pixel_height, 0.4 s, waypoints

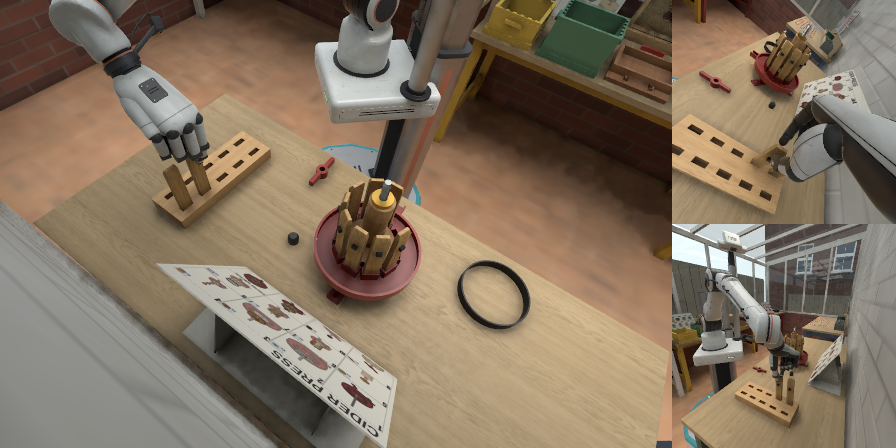R -274 605 560, 0 100 0, 81 0 -58, 11, tips 21 44 177, 22 89 178, 9 62 106, -14 57 94, -30 56 84. Base. Camera 783, 7 84 54, 100 -8 0

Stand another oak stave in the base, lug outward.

R190154171500501500489t500507500i500492500m500500500r500500500l500501499 B500501500
